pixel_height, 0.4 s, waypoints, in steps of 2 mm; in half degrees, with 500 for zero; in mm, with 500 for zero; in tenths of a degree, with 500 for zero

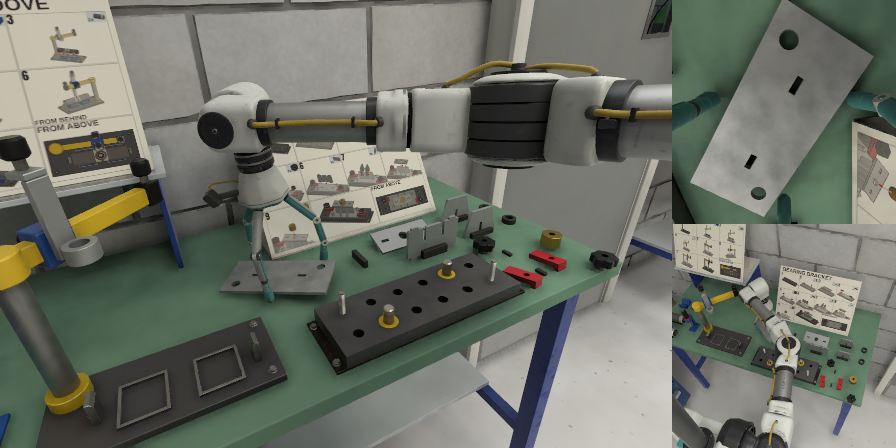R -120 385 578, 9 100 3, 20 -5 98, 139, tips 0 -76 199, 66 38 200, -66 38 199. Base. Camera 1225, -3 46 89, 100 6 0

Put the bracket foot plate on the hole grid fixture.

R283269419500500500501t500501500i499499500m501500500 B500500500
